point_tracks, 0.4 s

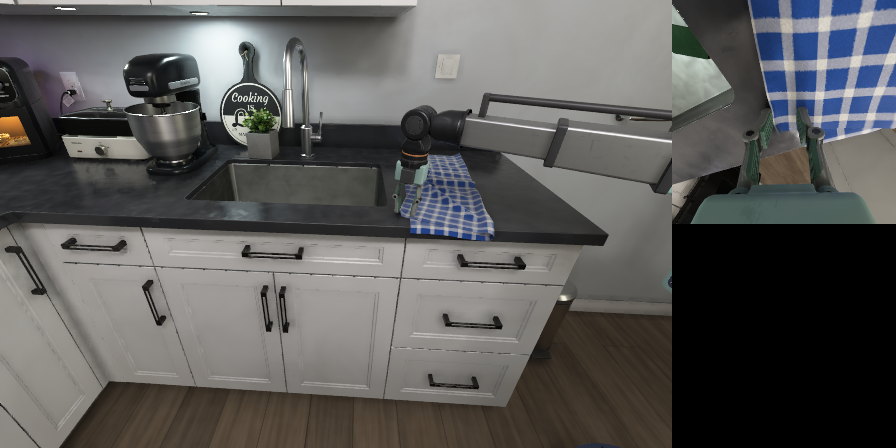R 188 -42 847, -3 85 52, 89 26 -37, 32. Base. Camera 1314, 1 -87 -50
0: (411.5, 165.4, 0.784)
1: (395.1, 205.1, 0.857)
2: (414.0, 209.7, 0.838)
base: (0.000, 0.000, 0.000)

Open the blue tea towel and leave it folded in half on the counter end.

0: (420.7, 167.2, 0.776)
1: (405.4, 207.2, 0.846)
2: (414.6, 210.0, 0.838)
